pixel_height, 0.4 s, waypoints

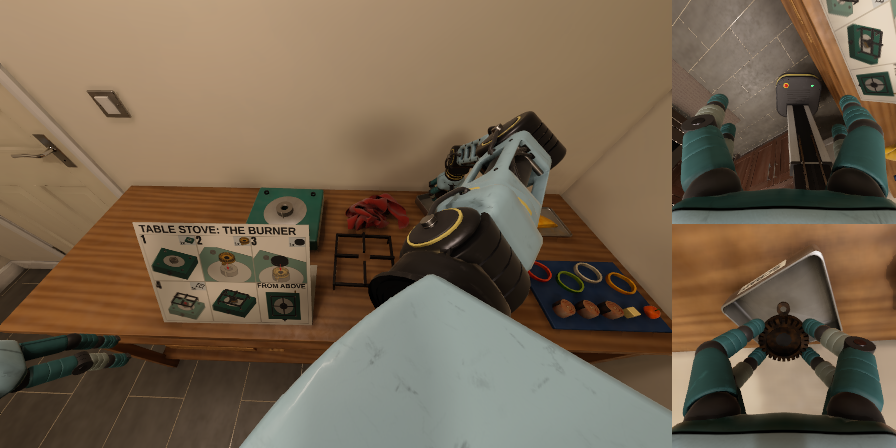R 408 589 638, 14 95 28, -97 8 22, 38, tips 19 -27 130, 19 27 130, -19 28 131, -19 -29 131. L -352 353 14, 0 100 0, 62 0 79, 112, tips 19 66 131, 19 -66 131, -19 -66 131, -19 66 131. Base. Head -52 50. Camera 671, 0 77 64, 100 0 0

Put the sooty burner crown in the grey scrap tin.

R441195076501500499485t500506499i501489497m501488497r501511497 L052397318500500500500 B500500500
